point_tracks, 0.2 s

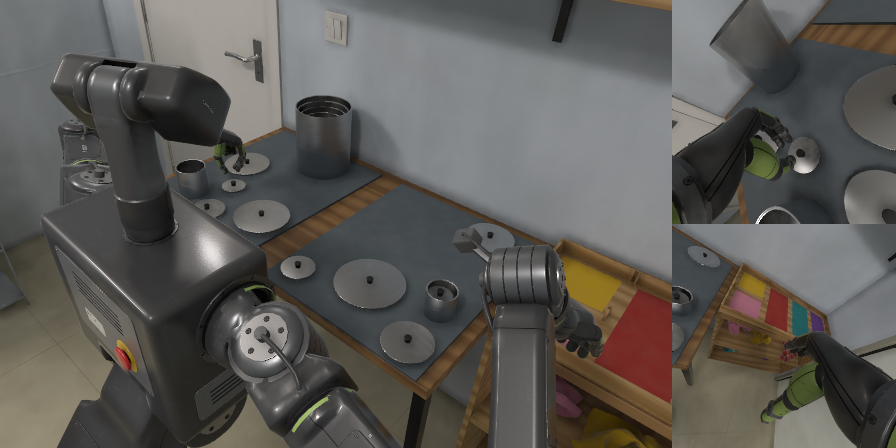R 269 176 688, -2 81 59, 86 -28 42, 96, tips 15 -12 123, 21 106 124, 4 106 125, -13 107 122, -28 104 102. L -300 -160 1465, -3 81 59, -82 32 -48, 18, tips 15 -30 124, 24 -63 125, 6 -63 125, -10 -40 66, -22 -39 59. Base. Camera 1611, 2 -81 -59
0: (561.0, 288.5, 0.617)
1: (504.2, 371.3, 0.664)
2: (564.8, 337.8, 0.712)
3: (0.015, -0.012, 0.123)
4: (0.021, 0.106, 0.124)
5: (0.004, 0.106, 0.125)
6: (-0.013, 0.107, 0.122)
7: (-0.028, 0.104, 0.102)
10: (225.8, 128.4, 1.394)
11: (223.8, 168.7, 1.455)
12: (236.1, 165.1, 1.474)
13: (0.015, -0.030, 0.124)
14: (0.024, -0.063, 0.125)
15: (0.006, -0.063, 0.125)
16: (-0.010, -0.040, 0.066)
17: (-0.022, -0.039, 0.059)
base: (0.000, 0.000, 0.000)

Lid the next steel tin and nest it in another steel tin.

0: (561.1, 288.6, 0.617)
1: (504.2, 371.3, 0.664)
2: (564.7, 337.9, 0.712)
10: (226.4, 132.4, 1.401)
11: (224.3, 172.3, 1.463)
12: (236.6, 168.6, 1.481)
17: (-0.021, -0.039, 0.059)
